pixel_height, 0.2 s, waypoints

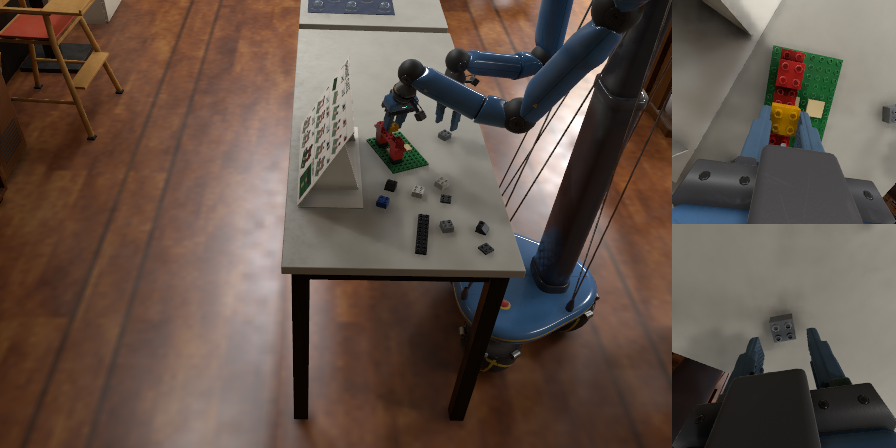R 406 1143 1761, 0 100 0, -66 0 75, 52. L 214 1082 1648, -12 95 28, 91 0 41, 30. Base. Camera 1203, 2 67 74, 100 -4 0

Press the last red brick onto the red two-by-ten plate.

R446122060 L391127107500500500470
